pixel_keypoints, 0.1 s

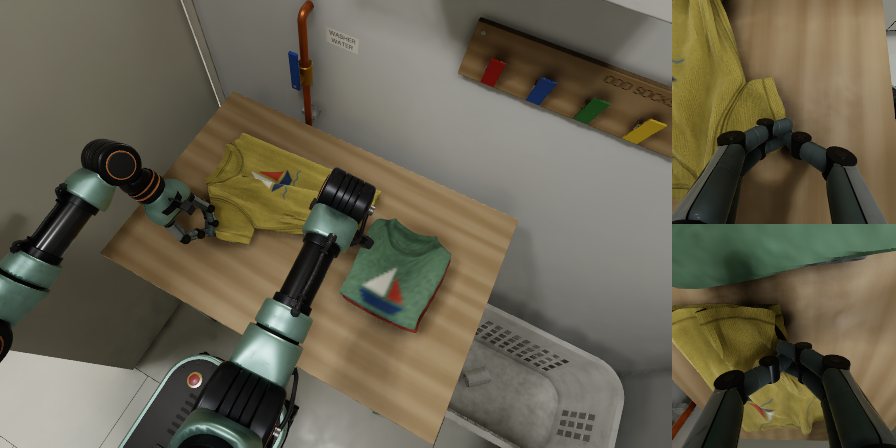R -23 17 815, -16 24 96, -54 79 -29, 0, tips 0 0 141, 12 1 144, -12 4 146. L -266 13 831, 42 49 76, -48 84 -27, 0, tips 0 3 142, 12 1 142, -12 -8 145. Base. Camera 1608, 2 -40 -91

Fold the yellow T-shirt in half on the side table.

R495497500488512499483524499t500518488i500485492m500480489 L327468499t500481488i500510495m500520490 B500500500
